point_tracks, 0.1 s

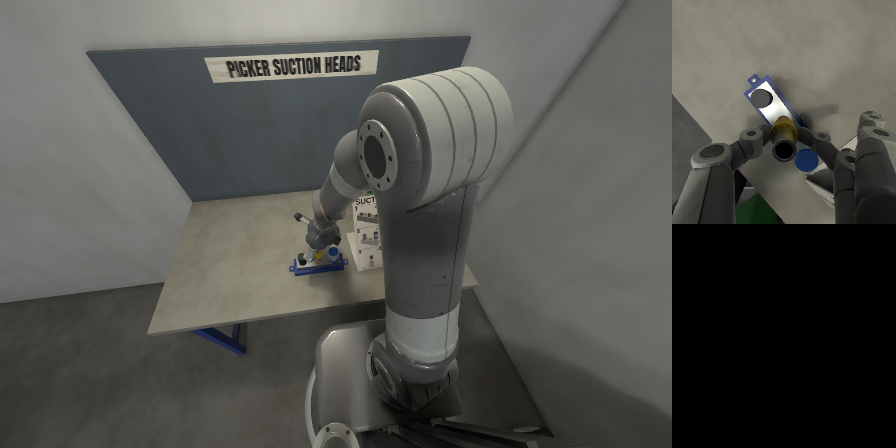R -67 94 815, -18 52 83, 52 -67 53, 30, tips 0 -27 176, 30 106 172, 0 26 178, -30 95 177. Base. Head -7 52. Camera 819, 0 -62 -78
0: (320.8, 232.8, 0.715)
1: (312.6, 253.9, 0.802)
2: (320.4, 243.9, 0.828)
3: (0.000, -0.027, 0.176)
4: (0.030, 0.106, 0.172)
5: (0.000, 0.026, 0.178)
6: (-0.030, 0.095, 0.177)
base: (0.000, 0.000, 0.000)
head: (-0.121, 0.899)

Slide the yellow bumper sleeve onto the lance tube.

0: (321.0, 234.4, 0.721)
1: (313.9, 253.6, 0.812)
2: (319.4, 246.5, 0.831)
3: (0.000, -0.021, 0.173)
4: (0.030, 0.109, 0.169)
5: (0.000, 0.014, 0.174)
